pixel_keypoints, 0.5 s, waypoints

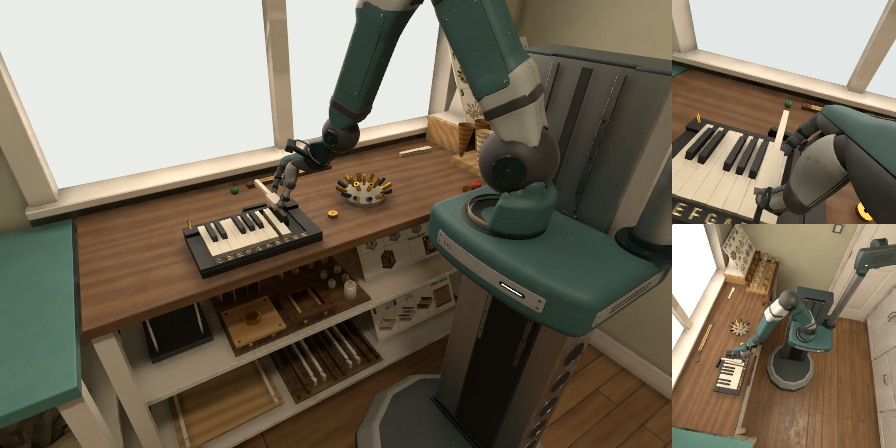R -138 -66 931, -45 84 30, -37 -48 79, 32, tips 15 14 124, 15 77 125, 6 45 63. Base. Camera 574, 0 -84 -54

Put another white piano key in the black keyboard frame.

R463388500444460507440450494t500513498i501488498m500500500 B472500492
